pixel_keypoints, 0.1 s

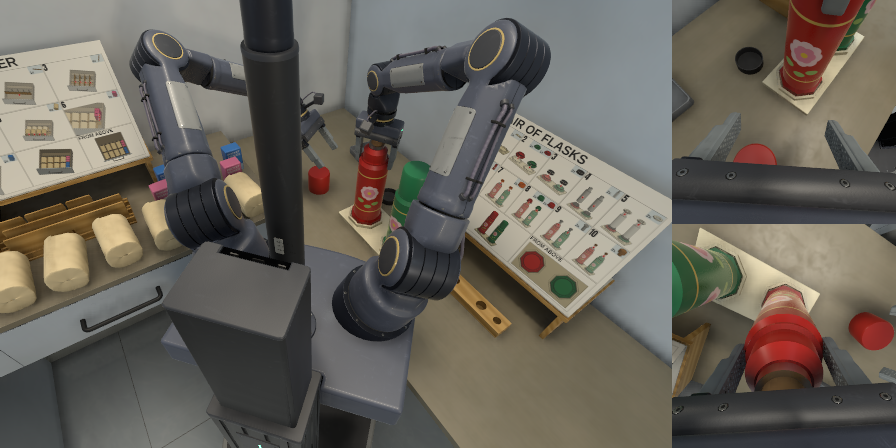R 102 -171 970, -5 68 73, -92 -32 24, 78. L -27 -204 1069, 57 72 40, -38 66 -64, 89. Base. Camera 819, 4 -68 -73

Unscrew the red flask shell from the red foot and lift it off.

R543342498553401515521402481 L468336472487402459505372460 B500500500
